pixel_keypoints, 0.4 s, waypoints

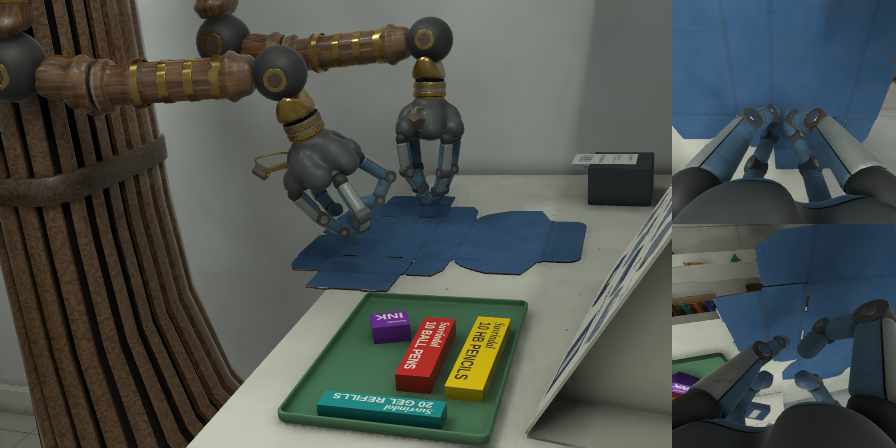R 28 17 1238, 39 84 37, 84 -49 22, 15, tips 0 0 179, 34 0 132, 0 34 132, -35 0 132. L 172 -52 1438, 2 98 19, -90 10 -42, 0, tips 0 7 179, 10 -1 180, 1 -11 180, -9 -2 180. Base. Camera 1254, -9 -95 -30

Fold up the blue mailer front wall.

R437423552472508562487495550t500500500i500500500m500500500r500500500 L583382457563481451573483452t500473481i461501469m499540468r539502469 B500500500
